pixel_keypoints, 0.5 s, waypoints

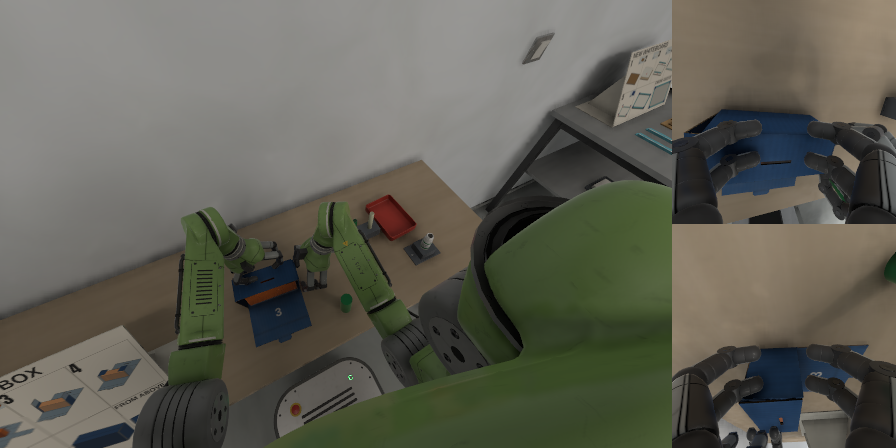R -90 149 757, -35 63 69, 34 77 -54, 44, tips 18 -30 131, 18 30 131, -18 30 130, -18 -30 131. L -200 123 731, 23 44 87, 85 -53 4, 43, tips 18 30 131, 18 -29 130, -18 -33 130, -18 30 130. Base. Camera 756, 0 -56 -83

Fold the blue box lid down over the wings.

R479540499464563496469587502t500500500i500500500m500500500r500502500 L405544505439555504418576505i500500500m500498505r500500500 B500500500
